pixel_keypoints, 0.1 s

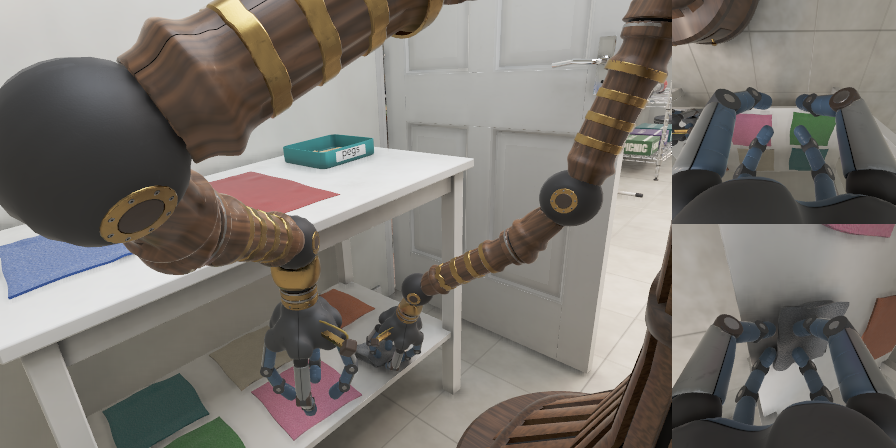R 155 381 1278, -18 77 61, 7 -61 79, 41, tips 0 -30 178, 31 0 179, 0 31 178, -31 0 179. L -41 289 767, 9 93 37, -5 37 -93, 54, tips 0 37 179, 37 0 179, 0 -37 179, -37 0 179. Camera 1107, -9 -93 -36

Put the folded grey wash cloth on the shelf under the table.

R563654501553712492553678506t500490501i510499501m499509501r496500500 L468659500473767503478724497t500500500i500500500m500500500r500500500
